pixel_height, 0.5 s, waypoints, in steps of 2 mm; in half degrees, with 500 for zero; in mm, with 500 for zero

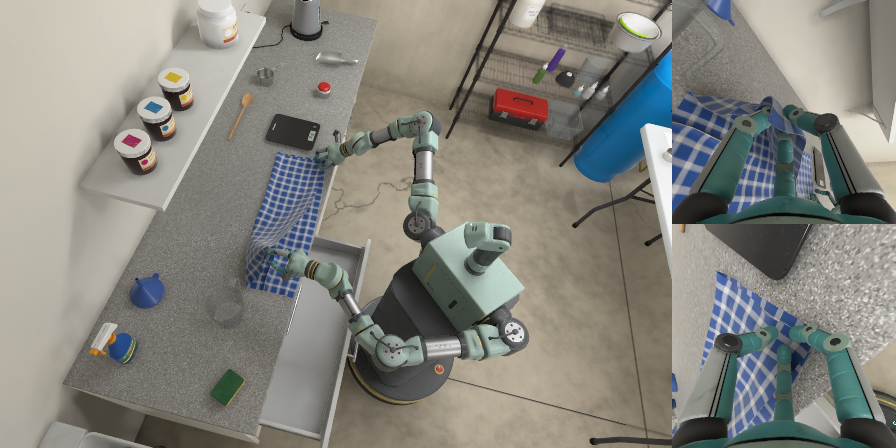R 75 1418 1141, -65 74 17, 72 67 -19, 16, tips 0 -16 147, 14 8 147, -14 8 146. L -90 1248 603, -87 24 42, -21 -97 10, 0, tips 0 7 148, 2 -3 146, -7 -3 148. Camera 2348, 9 86 50, 99 -10 0

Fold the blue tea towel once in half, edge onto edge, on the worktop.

R318160465500500500502i500502500m499502501 L281266525498492497546t500468478i469520469m538520464
